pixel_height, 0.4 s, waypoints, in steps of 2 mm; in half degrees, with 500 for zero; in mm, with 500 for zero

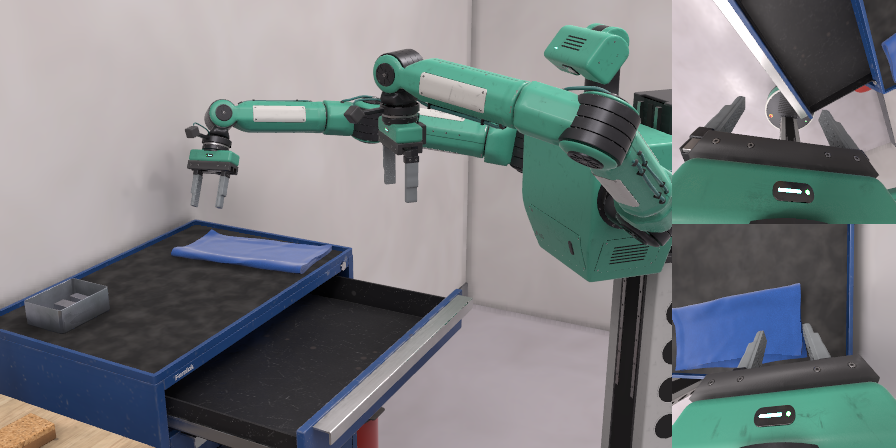R -317 637 2006, -16 87 -48, -93 3 37, 55. L 104 477 1569, 0 100 0, -25 0 97, 110. Camera 1702, -1 33 94, 100 3 0

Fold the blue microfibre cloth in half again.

R199200533497504504500 L400185613500500500500
